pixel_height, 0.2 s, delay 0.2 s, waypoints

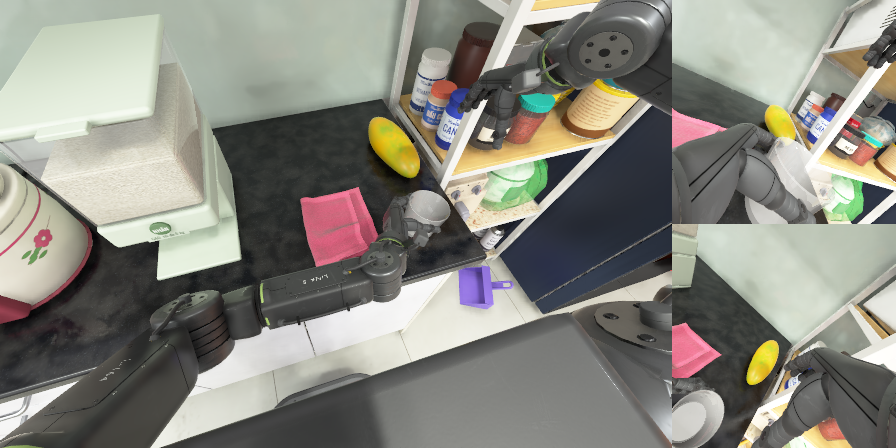R 239 295 400, 0 100 0, -28 0 96, 81, tips 13 -10 103, 18 89 104, 3 90 105, -11 90 102, -24 88 86. L 182 483 355, 84 35 42, 45 0 -89, 80, tips 12 7 104, 18 -87 105, 3 -84 105, -10 -81 102, -24 -82 89. Camera 577, 0 83 56, 100 0 0

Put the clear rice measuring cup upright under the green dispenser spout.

R479123282500500500500 L422211097500500500483t501492502i500507502m500500500r500500500l500500500
